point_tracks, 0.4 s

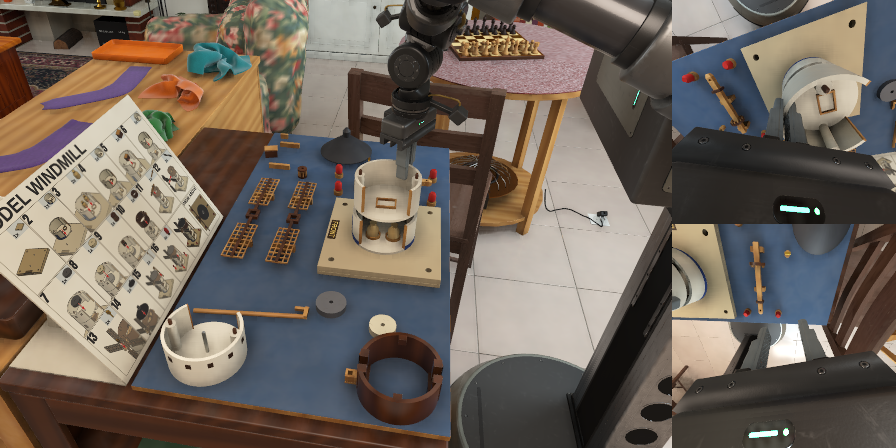R 175 -288 1084, -1 80 61, -10 -60 79, 40. L 128 -99 970, -1 79 61, -63 47 -62, 5. Base. Camera 661, 1 -79 -61
0: (425.5, 26.3, 1.011)
1: (421.9, 90.9, 1.060)
2: (415.5, 79.7, 1.107)
10: (409.4, 110.5, 0.897)
11: (399.7, 172.6, 0.962)
12: (406.9, 167.2, 0.977)
base: (0.000, 0.000, 0.000)

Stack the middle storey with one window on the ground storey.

0: (425.5, 26.3, 1.010)
1: (422.0, 91.0, 1.060)
2: (415.5, 79.7, 1.107)
10: (409.0, 115.6, 0.901)
11: (399.9, 176.5, 0.968)
12: (406.0, 172.2, 0.980)
